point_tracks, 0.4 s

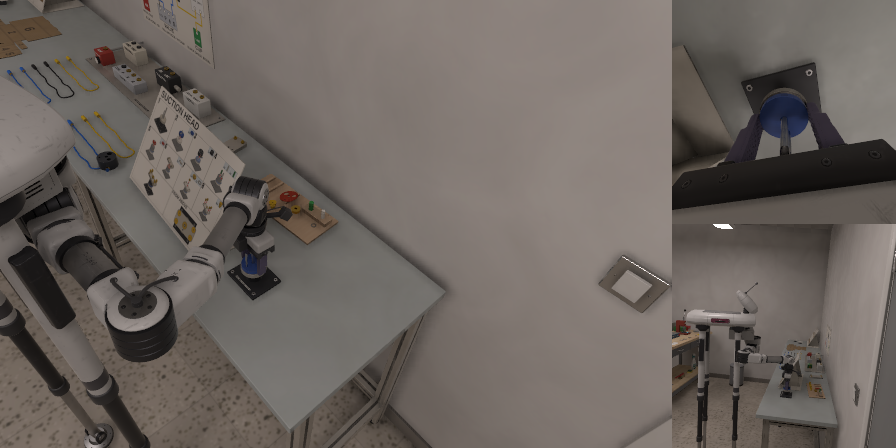R -202 92 1108, -10 70 71, 67 57 -47, 57. Base. Camera 935, 10 -70 -71
0: (250.9, 226.5, 1.023)
1: (243.6, 251.0, 1.126)
2: (261.8, 270.1, 1.090)
base: (0.000, 0.000, 0.000)

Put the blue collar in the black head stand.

0: (250.7, 227.0, 1.023)
1: (241.6, 249.6, 1.130)
2: (263.6, 272.6, 1.086)
